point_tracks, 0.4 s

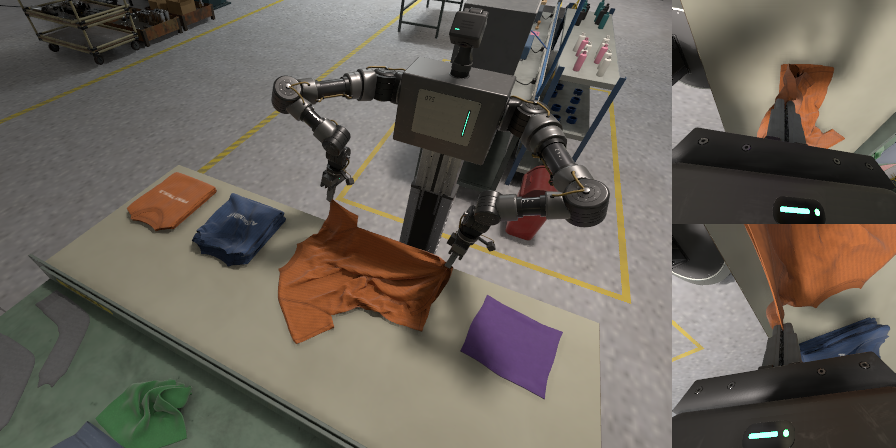R -25 -109 1450, -16 74 66, -55 49 -68, 3. L 403 140 1255, -24 75 62, -53 44 -73, 2. Base. Camera 2016, 2 -70 -72
0: (333.6, 172.2, 1.371)
1: (330.6, 195.3, 1.458)
2: (327.5, 197.7, 1.442)
10: (464.1, 238.1, 1.180)
11: (447.5, 264.0, 1.247)
12: (449.3, 260.7, 1.263)
base: (0.000, 0.000, 0.000)

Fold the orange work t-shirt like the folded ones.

0: (339.0, 175.3, 1.386)
1: (336.1, 197.2, 1.476)
2: (333.1, 200.0, 1.460)
10: (469.5, 240.1, 1.222)
11: (453.7, 264.8, 1.290)
12: (455.2, 261.6, 1.306)
